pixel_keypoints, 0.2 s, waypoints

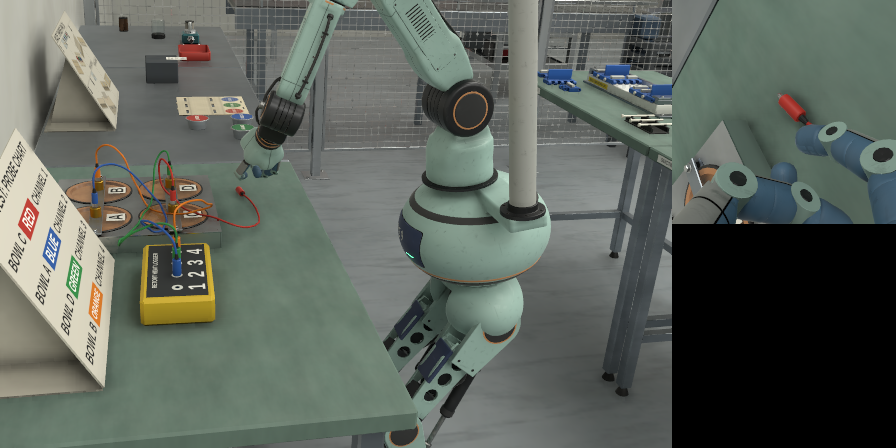R -191 -121 1815, -34 38 86, 26 92 -30, 26, tips 0 29 103, 15 9 146, -15 9 146. Base. Camera 689, 5 -92 -39

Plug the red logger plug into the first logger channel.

R425383505410409505414432506i500500500m500499500 B500500500
